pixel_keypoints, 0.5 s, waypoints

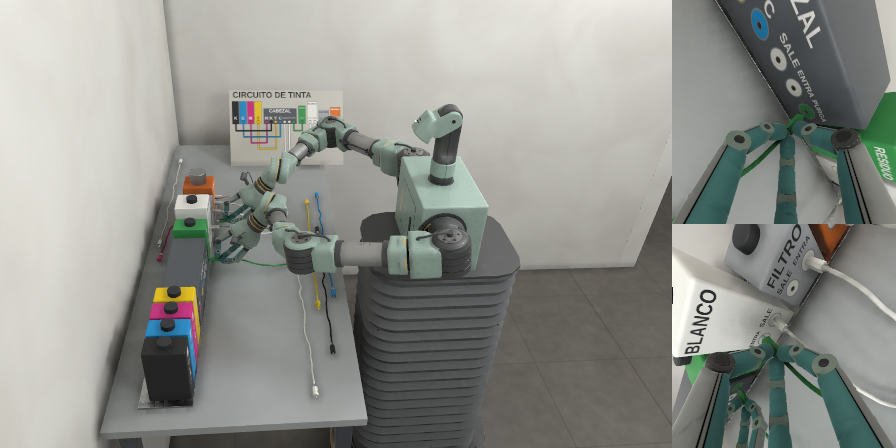R -338 -15 1937, -68 64 36, 73 52 44, 12, tips 0 -22 147, 9 -5 145, -6 -6 144. L -344 102 1827, -67 65 36, -73 -52 -44, 8, tips 0 20 147, 9 0 145, -8 0 145. Base. Camera 1181, 4 -83 -56

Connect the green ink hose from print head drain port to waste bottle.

R419455500391487499401496501t500501500i486498492m514497492 L409511499382546500387550498t500500500i486503493m514502493 B500500500
